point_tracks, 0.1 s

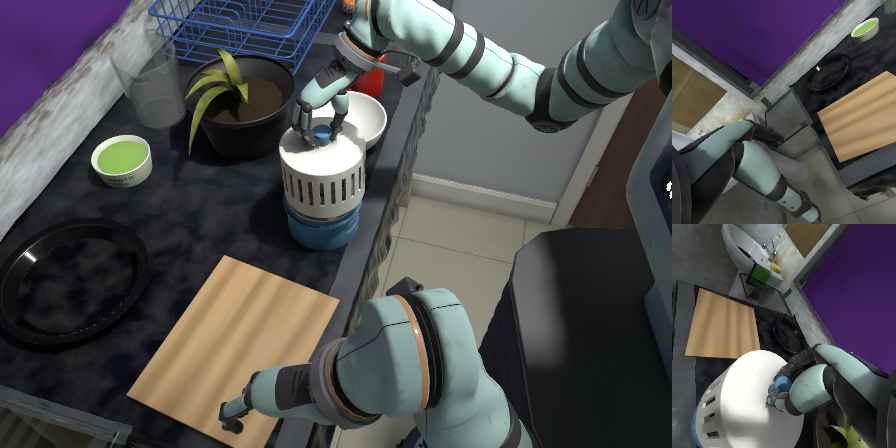R -18 -128 823, 1 64 77, -94 26 -20, 14, tips 13 27 105, 18 53 105, 4 54 106. L -42 181 529, 1 62 78, 100 4 -4, 81, tips 13 10 103, 18 -89 104, 3 -89 105. Base. Camera 768, 0 -62 -78
0: (319.9, 64.1, 0.731)
1: (333.7, 132.1, 0.827)
2: (311.5, 137.5, 0.820)
3: (0.013, 0.027, 0.105)
4: (0.018, 0.053, 0.105)
5: (0.004, 0.054, 0.106)
10: (279.4, 361.4, 0.435)
11: (344.1, 419.9, 0.527)
12: (236.5, 414.6, 0.531)
13: (0.013, 0.010, 0.103)
14: (0.018, -0.089, 0.104)
15: (0.003, -0.089, 0.105)
base: (0.000, 0.000, 0.000)

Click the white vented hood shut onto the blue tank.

0: (320.1, 67.9, 0.735)
1: (329.5, 136.1, 0.830)
2: (316.1, 139.4, 0.826)
3: (0.015, 0.045, 0.099)
4: (0.017, 0.041, 0.101)
5: (0.004, 0.045, 0.102)
10: (279.2, 361.5, 0.435)
11: (344.1, 419.9, 0.527)
12: (236.4, 414.6, 0.531)
